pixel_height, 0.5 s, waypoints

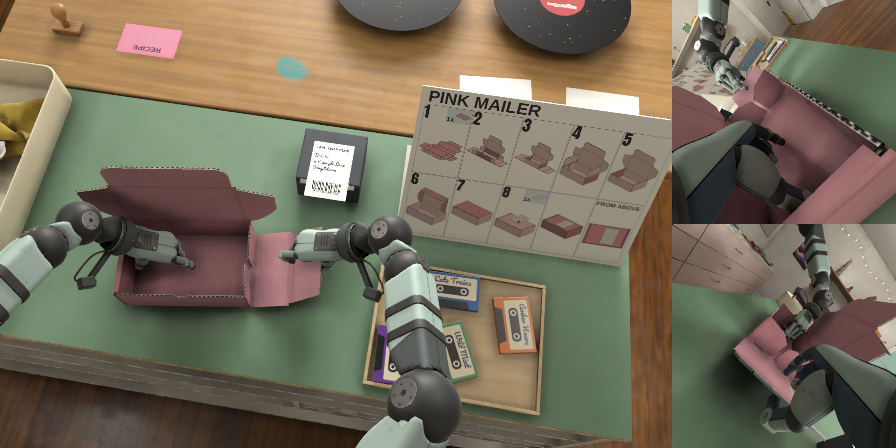R -53 1054 362, -28 96 3, -95 -28 11, 19, tips 14 17 91, 14 61 92, 6 37 63, -8 34 55. L -300 1087 370, 2 100 1, -100 2 0, 53, tips 18 7 103, 13 -81 106, 5 -37 62, -8 -33 56. Base. Camera 1100, 1 92 38, 100 -1 0

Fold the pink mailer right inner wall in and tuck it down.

R278253086500500496499t499500500i500500500m500500501r500500500 L169268000499500502498t500500501i500500499m500500501r500500500 B500500500
